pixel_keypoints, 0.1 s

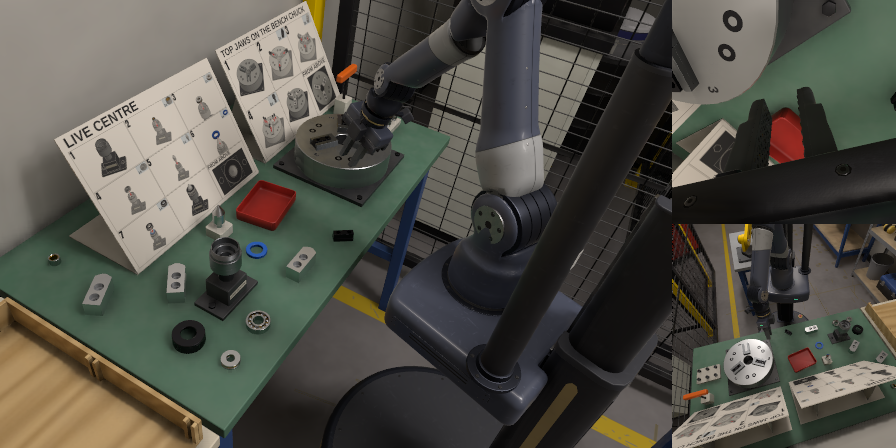R 31 -156 1262, -40 58 71, 57 76 -30, 24. Base. Camera 863, 11 -73 -67

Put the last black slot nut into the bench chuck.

R539376482509423478516444471 B500500500
